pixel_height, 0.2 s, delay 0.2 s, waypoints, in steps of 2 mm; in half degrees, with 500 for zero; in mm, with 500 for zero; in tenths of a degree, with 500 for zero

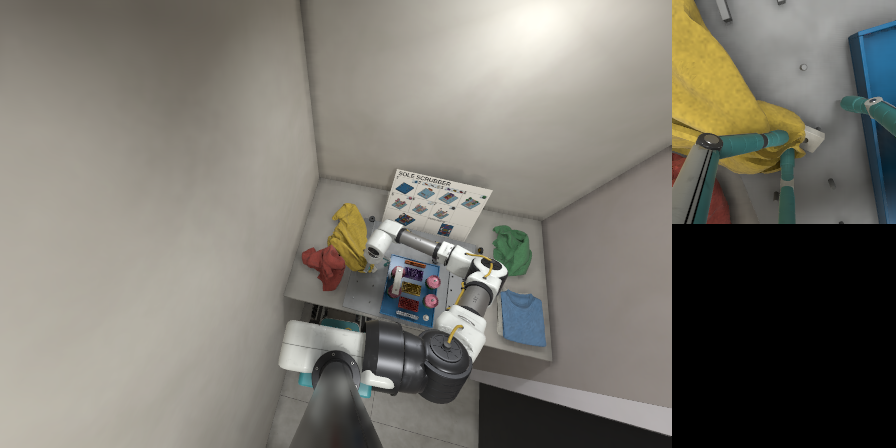R 153 1228 332, 0 100 0, 48 0 -88, 45, tips 0 -1 198, 64 37 200, -8 9 199. Base. Camera 2048, 0 92 40, 100 0 0

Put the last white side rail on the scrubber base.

R368263410500497500498t500511495i500500500m510489495 B500500500
